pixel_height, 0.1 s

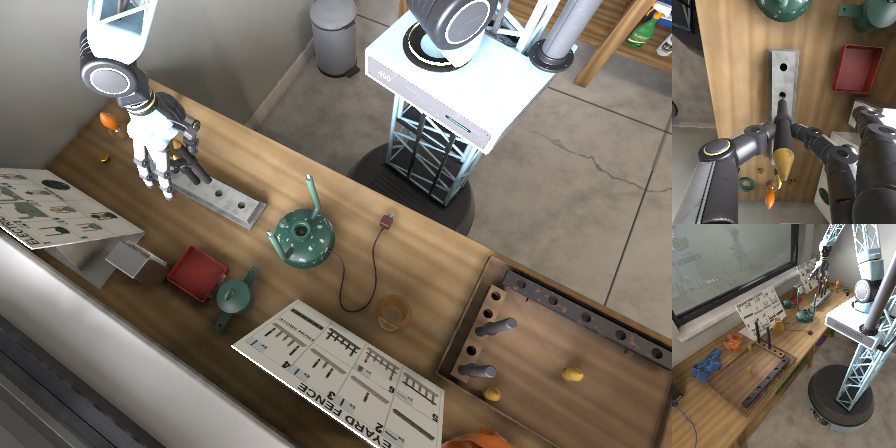R -397 721 459, 0 100 -1, -50 -1 -87, 15, tips 0 -22 175, 30 98 175, 0 16 178, -30 95 176. Base. Camera 974, -6 93 36, 100 6 0

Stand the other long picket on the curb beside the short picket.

R191162212499500501485t500518493i500500500m500472487r500500500
